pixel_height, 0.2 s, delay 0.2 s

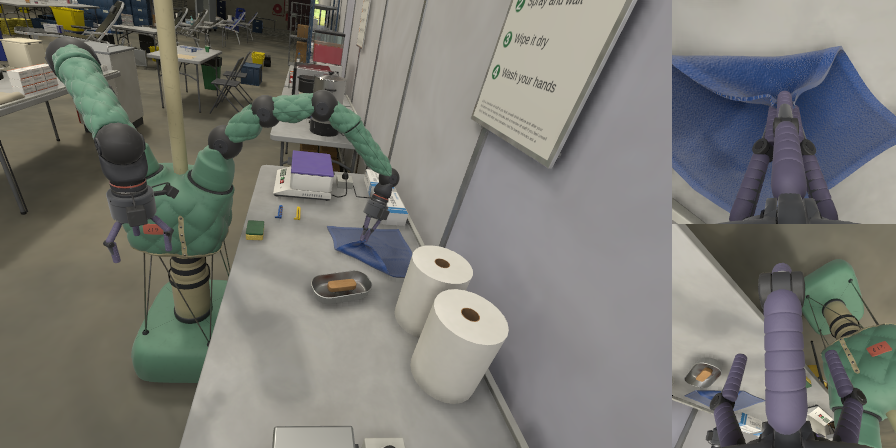R -372 498 614, 0 100 0, -100 0 -8, 102. L 203 691 1058, -25 91 -34, -97 -21 14, 7. Camera 759, 7 52 85, 99 -14 0

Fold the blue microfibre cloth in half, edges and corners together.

R141248261500500500500 L367221090493479504499
